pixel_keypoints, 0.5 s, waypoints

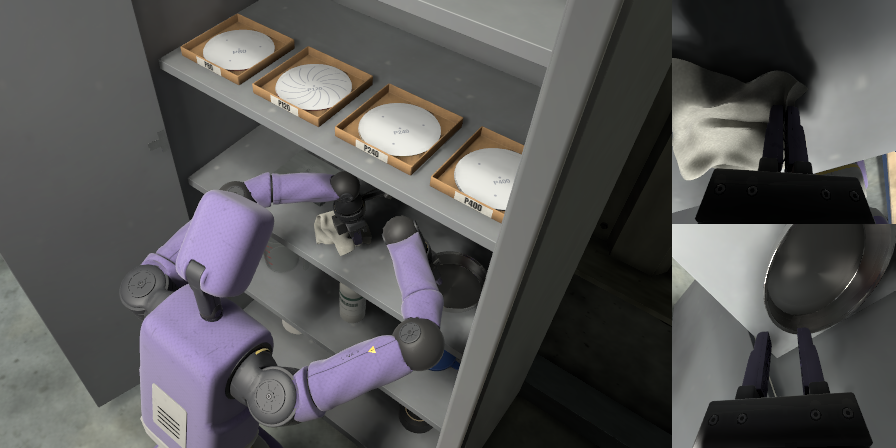R 189 120 1256, 40 58 71, 75 -66 11, 24. L 47 32 1432, 16 60 78, 36 70 -62, 2. Camera 1110, 0 -66 -75

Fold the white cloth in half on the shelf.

R574539500 L508449493519506491516501489
